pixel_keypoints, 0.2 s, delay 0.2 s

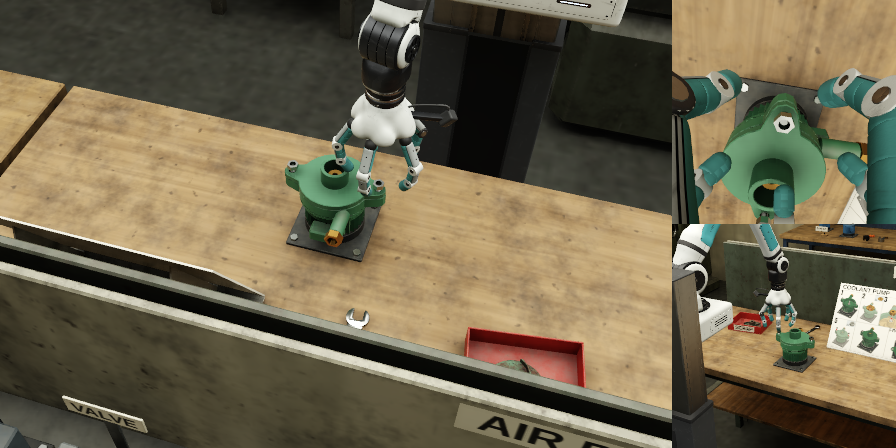R 72 -93 1282, -1 65 76, -87 36 -32, 92, tips 0 -59 147, 49 -16 147, 31 42 147, -29 41 147, -49 -16 147. Base. Camera 1090, 1 -65 -76

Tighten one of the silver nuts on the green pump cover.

R546334503549393507536441498t500516500i482506500m489486500r511484500l518506500 B500500500
